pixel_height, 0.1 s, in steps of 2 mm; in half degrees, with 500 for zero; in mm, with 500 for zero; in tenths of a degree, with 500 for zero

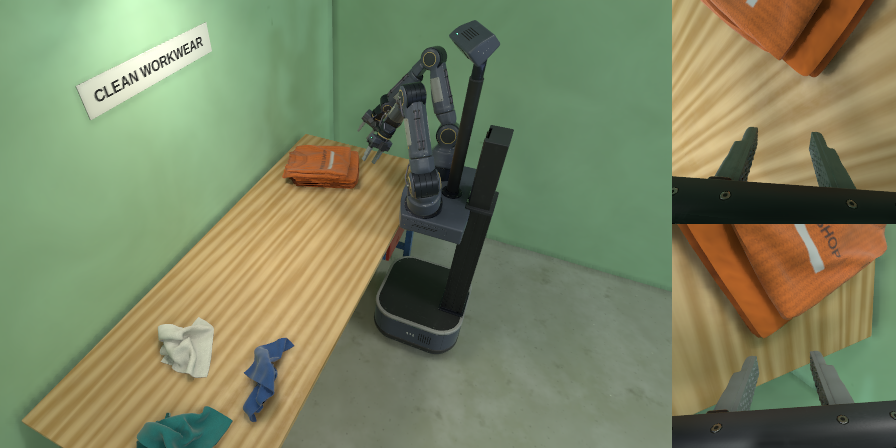R 139 1198 1999, -46 86 22, -76 -51 40, 50. L 151 1185 1736, -47 86 -18, 79 51 34, 51. Base. Camera 2184, 0 68 73, 100 1 0

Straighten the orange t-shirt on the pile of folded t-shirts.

R362135487503489508500 L367159491498513509500 B500500500
